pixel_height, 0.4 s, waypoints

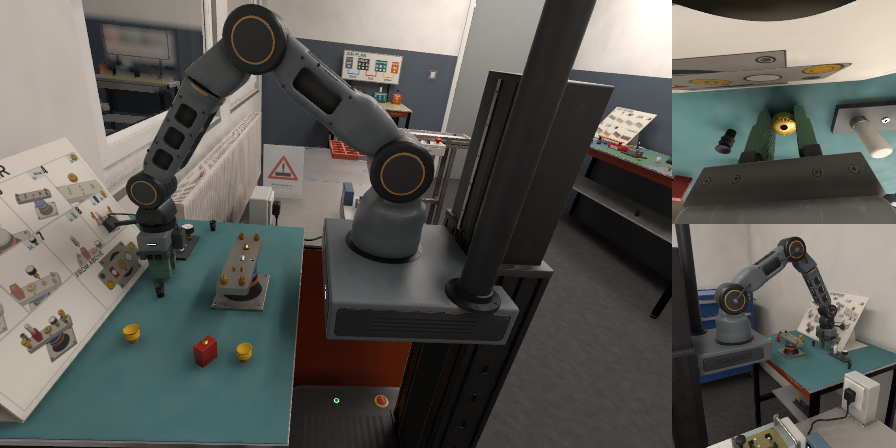R -326 462 651, 0 100 0, -14 0 99, 26. Base. Camera 480, 4 44 90, 99 -10 0

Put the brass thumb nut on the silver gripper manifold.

R182247080500464500474 B500500500
